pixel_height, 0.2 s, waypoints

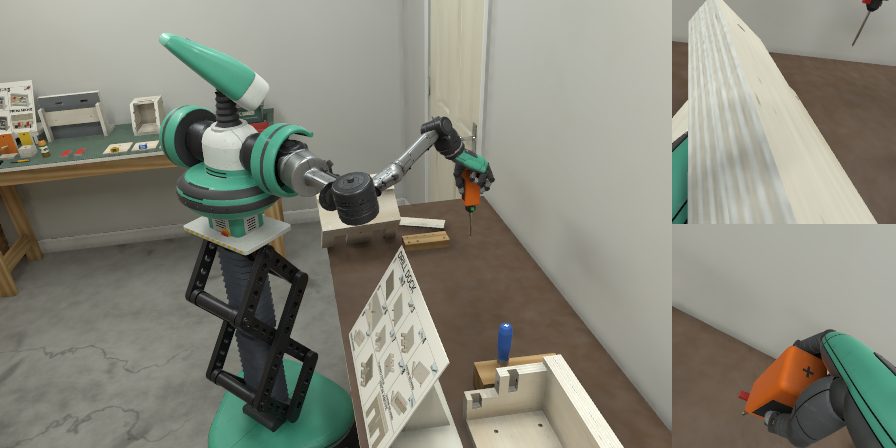R 322 664 1374, 0 99 11, 100 0 2, 36, tips 14 21 124, 23 72 125, 6 73 125, -10 43 56, -22 42 51. L 10 861 1615, 7 64 -77, -99 -2 -10, 13, tips 13 -29 124, 22 -57 125, 3 -57 124, -13 -57 122, -28 -54 108. Base. Camera 971, -4 48 88, 100 8 0

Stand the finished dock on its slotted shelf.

R470187309500500500485t503534488i498486497m499481493r500500500l501499501 L359219107508499502487t504463483i499516493m501510495r500503499l501504498 B500500500
